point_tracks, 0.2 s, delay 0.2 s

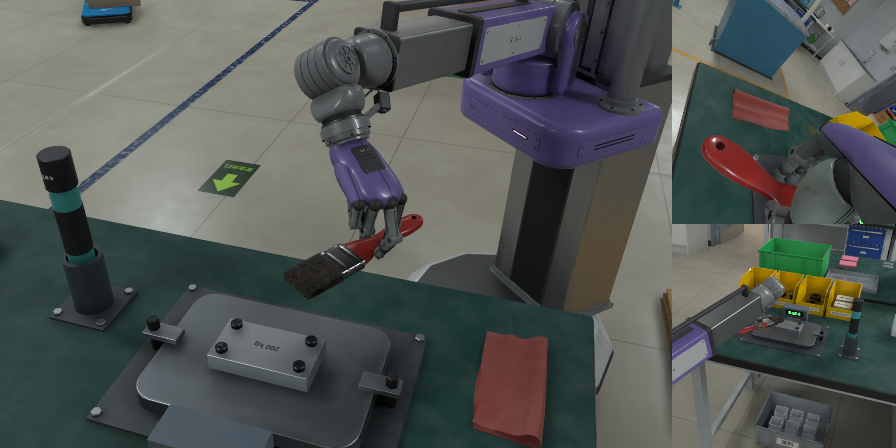R 51 21 867, -7 85 52, 58 46 -67, 21, tips 15 29 122, 23 61 122, 7 70 122, -8 29 64, -17 31 56. Camera 1425, 1 -83 -56
0: (383.1, 157.6, 0.805)
1: (363.8, 231.5, 0.881)
2: (382.9, 246.3, 0.853)
3: (0.015, 0.029, 0.122)
4: (0.023, 0.061, 0.122)
5: (0.007, 0.070, 0.122)
6: (-0.008, 0.029, 0.064)
7: (-0.017, 0.031, 0.056)

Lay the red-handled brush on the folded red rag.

0: (461.3, 178.8, 0.772)
1: (438.8, 258.2, 0.841)
2: (456.7, 266.2, 0.827)
3: (0.017, 0.047, 0.116)
4: (0.022, 0.051, 0.120)
5: (0.006, 0.063, 0.120)
6: (-0.008, 0.029, 0.063)
7: (-0.017, 0.031, 0.057)
